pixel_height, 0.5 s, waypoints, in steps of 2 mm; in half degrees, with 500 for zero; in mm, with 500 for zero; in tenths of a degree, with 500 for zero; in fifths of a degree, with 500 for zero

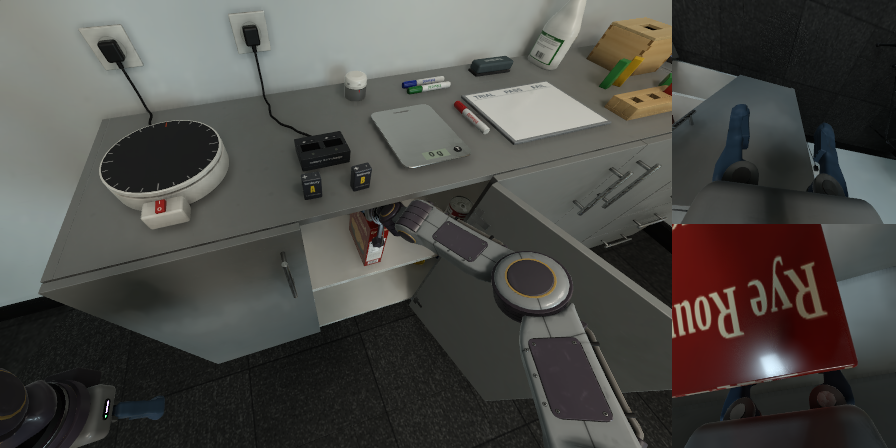R 94 568 481, -23 60 76, -96 0 -29, 63. L -272 406 -10, 0 100 0, -96 0 -30, 72. Base. Head -17 54. Camera 1257, 0 81 58, 100 0 0

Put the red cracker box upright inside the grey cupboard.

R368203342499499500509 L117419425 B500500500 E499500
